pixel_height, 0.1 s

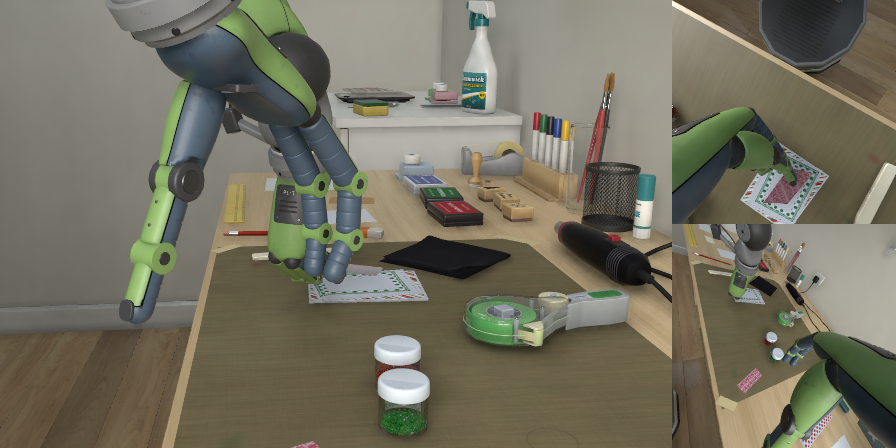R -55 137 402, -5 100 -5, 68 7 73, 118, tips 15 -28 141, 23 110 144, 6 111 144. L -20 265 832, 29 64 71, 24 -76 60, 0, tips 16 -31 146, 16 -45 145, 6 -36 69. Camera 303, 0 25 97, 100 0 0

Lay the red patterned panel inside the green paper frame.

R241277167i500500500m500500500 L321260041500498500500t499489499i501511495m500499497
